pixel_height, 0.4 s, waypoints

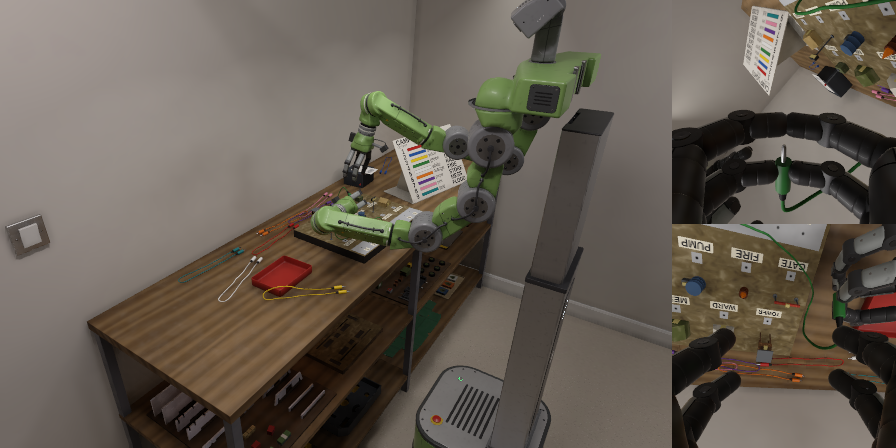R 65 620 1577, -25 97 2, -39 -8 -92, 70, tips 19 -43 147, 18 43 147, -18 43 146, -18 -43 146. L 66 707 1514, 40 17 90, -74 63 21, 0, tips 18 6 130, 18 -4 130, -18 -11 128, -18 11 128. Base. Camera 921, 0 47 89, 100 0 0

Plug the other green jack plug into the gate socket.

R353182284475498468501t500500500i500500500m500500500r500500500 L354201214500500500501t500494496i500511493m500508496r500492496 B500500500
